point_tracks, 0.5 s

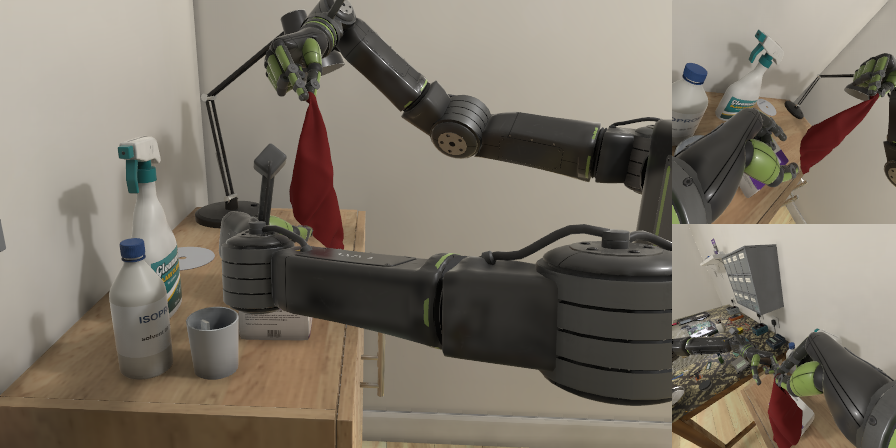R -43 -187 811, 25 87 -43, -86 -1 -50, 0, tips 13 41 124, 16 52 126, 7 45 63, -10 43 56, -22 42 51. L -65 6 738, 48 -4 87, 87 15 -47, 24, tips 15 -20 124, 15 -74 126, 6 -43 74, -10 -41 66, -22 -39 60. Camera 405, 0 -95 -32
0: (287.0, 31.8, 0.864)
1: (310.9, 93.2, 0.816)
2: (298.4, 91.4, 0.806)
3: (0.013, 0.041, 0.124)
4: (0.016, 0.052, 0.126)
5: (0.007, 0.045, 0.063)
6: (-0.010, 0.043, 0.056)
7: (-0.022, 0.042, 0.051)
10: (224.4, 232.3, 0.633)
11: (299.1, 230.3, 0.727)
12: (271.0, 225.1, 0.748)
13: (0.015, -0.020, 0.124)
14: (0.015, -0.074, 0.126)
15: (0.006, -0.043, 0.074)
16: (-0.010, -0.041, 0.066)
17: (-0.022, -0.039, 0.060)

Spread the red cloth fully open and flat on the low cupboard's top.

0: (283.2, 22.5, 0.835)
1: (308.8, 88.5, 0.795)
2: (296.9, 85.9, 0.783)
3: (0.016, 0.054, 0.120)
4: (0.018, 0.039, 0.121)
6: (-0.011, 0.043, 0.056)
7: (-0.021, 0.042, 0.051)
10: (214.1, 255.9, 0.635)
11: (286.3, 233.9, 0.729)
12: (270.0, 230.7, 0.741)
13: (0.016, -0.034, 0.122)
14: (0.017, -0.058, 0.123)
15: (0.006, -0.043, 0.072)
16: (-0.010, -0.041, 0.064)
17: (-0.021, -0.039, 0.058)
